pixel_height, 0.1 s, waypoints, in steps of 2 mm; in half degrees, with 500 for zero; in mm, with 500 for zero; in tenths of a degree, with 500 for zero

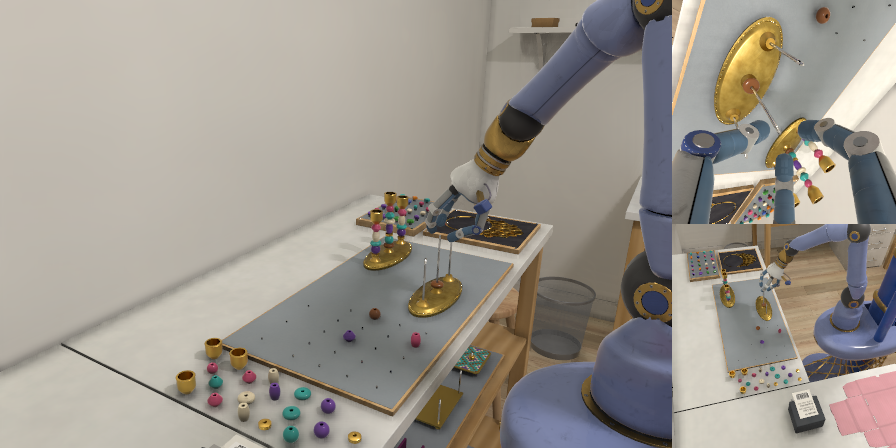R 205 349 977, -42 87 27, -73 -50 46, 31, tips 0 -23 147, 20 12 147, -20 12 147. Base. Camera 1330, 0 33 94, 100 0 0

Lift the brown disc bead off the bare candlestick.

R442236481500495497499t500501500i500500500m501499500 B500500500
